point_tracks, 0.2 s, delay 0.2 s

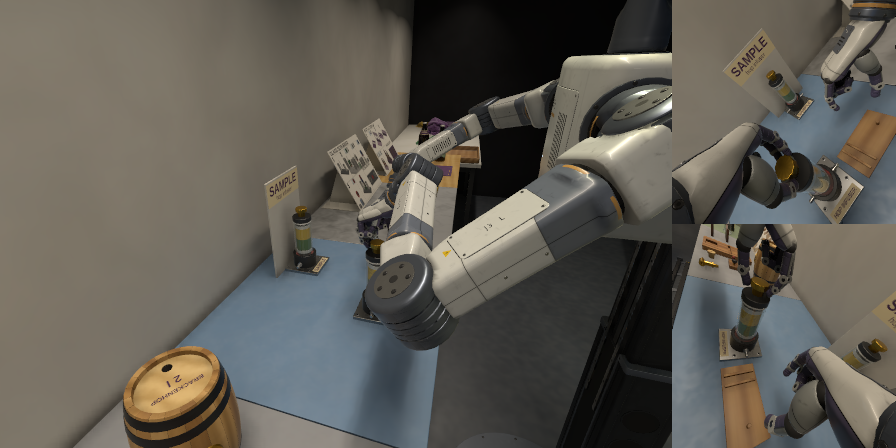R 155 34 1045, 12 96 27, -86 23 -45, 41, tips 15 8 125, 15 85 126, 6 43 74, -10 40 66, -21 39 60. L 102 49 852, 3 91 42, 77 25 -59, 31, tips 15 -23 124, 24 -70 125, 6 -69 126, -10 -40 66, -21 -39 60. Base. Camera 608, -4 -91 -42
0: (383.2, 195.5, 1.012)
1: (394.4, 231.9, 1.058)
2: (378.3, 236.9, 1.031)
3: (0.015, 0.008, 0.125)
4: (0.015, 0.085, 0.126)
5: (0.006, 0.043, 0.074)
6: (-0.010, 0.040, 0.066)
7: (-0.021, 0.039, 0.060)
10: (377.9, 197.2, 0.802)
11: (385.6, 246.0, 0.837)
12: (368.1, 240.2, 0.867)
13: (0.015, -0.023, 0.124)
14: (0.024, -0.070, 0.125)
15: (0.006, -0.069, 0.126)
16: (-0.010, -0.040, 0.066)
17: (-0.021, -0.039, 0.060)
base: (0.000, 0.000, 0.000)

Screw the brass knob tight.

4: (0.015, 0.086, 0.126)
5: (0.007, 0.043, 0.074)
10: (377.9, 197.2, 0.802)
11: (382.8, 245.2, 0.842)
12: (370.8, 241.2, 0.862)
13: (0.016, -0.035, 0.122)
14: (0.023, -0.065, 0.124)
15: (0.006, -0.065, 0.123)
16: (-0.010, -0.040, 0.063)
17: (-0.020, -0.039, 0.057)
base: (0.000, 0.000, 0.001)
